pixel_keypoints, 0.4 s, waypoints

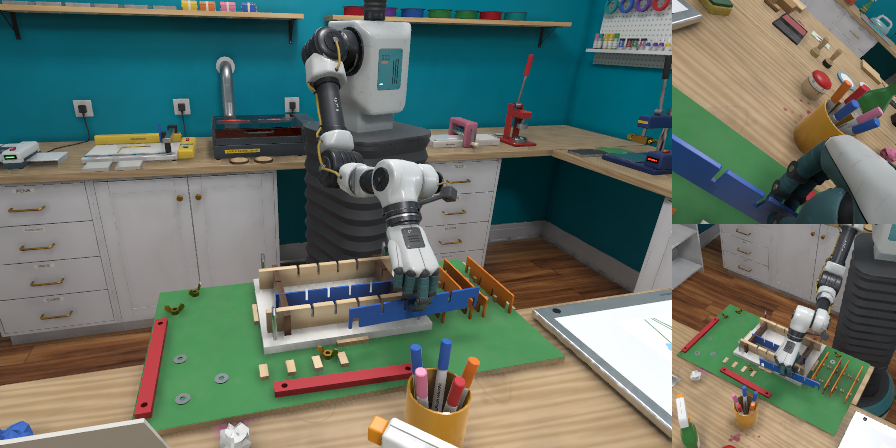R 145 139 774, -2 92 39, 24 39 -89, 0, tips 15 39 124, 24 53 125, 6 54 125, -9 40 59, -21 40 54. Base. Camera 522, 2 -92 -39

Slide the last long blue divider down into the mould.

R564465511557554508562563508t502516494i498491496m500493497r499501498l500501498 B500500500
